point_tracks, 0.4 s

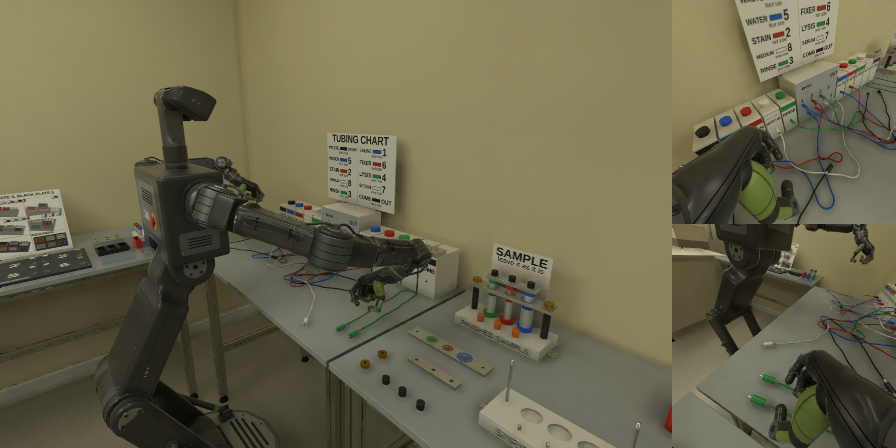R 76 243 1039, -29 96 -6, -73 -18 65, 17, tips 17 24 107, 17 70 108, 7 44 74, -10 40 66, -21 39 59. L -370 -86 1629, 19 97 -13, -91 12 -39, 17, tips 17 -24 106, 17 -69 108, 6 -44 74, -10 -40 66, -22 -39 59. Base. Camera 1445, -1 -96 -28
0: (373.9, 268.1, 1.045)
1: (367.1, 311.2, 1.027)
2: (356.8, 306.8, 1.051)
3: (0.017, 0.024, 0.107)
4: (0.017, 0.070, 0.108)
5: (0.007, 0.044, 0.074)
6: (-0.010, 0.040, 0.066)
7: (-0.021, 0.039, 0.059)
10: (247.4, 177.7, 1.645)
11: (247.4, 204.1, 1.622)
12: (255.8, 203.2, 1.637)
13: (0.017, -0.024, 0.106)
14: (0.017, -0.069, 0.108)
15: (0.006, -0.044, 0.074)
16: (-0.010, -0.040, 0.066)
17: (-0.022, -0.039, 0.059)
base: (0.000, 0.000, 0.000)

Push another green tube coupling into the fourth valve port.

0: (371.7, 277.6, 1.046)
1: (365.1, 320.9, 1.027)
2: (354.7, 316.2, 1.052)
3: (0.017, 0.024, 0.106)
4: (0.017, 0.070, 0.107)
5: (0.007, 0.043, 0.074)
7: (-0.021, 0.040, 0.059)
10: (247.3, 177.7, 1.644)
11: (247.4, 204.0, 1.622)
12: (255.7, 203.2, 1.636)
14: (0.016, -0.070, 0.108)
15: (0.006, -0.043, 0.074)
17: (-0.022, -0.040, 0.059)
